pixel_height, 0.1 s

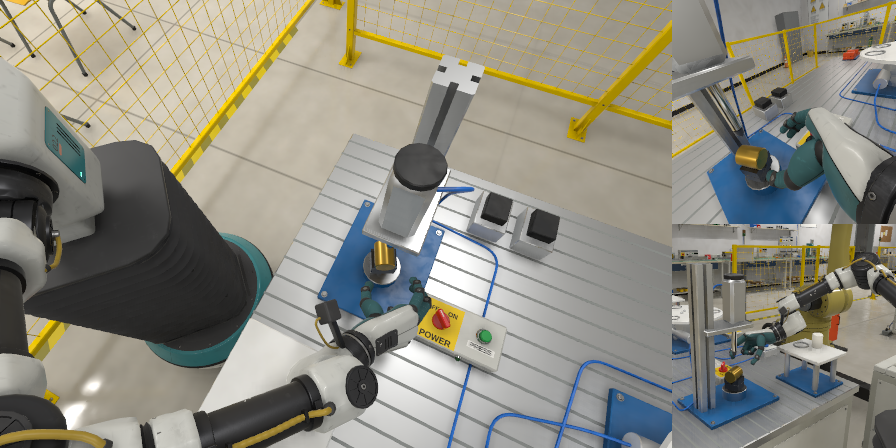R 97 592 155, 10 63 77, 99 -13 -2, 63, tips 15 8 124, 23 86 125, 6 86 125, -10 40 65, -21 40 59. Camera 716, 0 90 43, 100 0 0

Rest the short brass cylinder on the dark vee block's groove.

R399301131499500500501t500500500i500500500m500501500r500500500l500500500
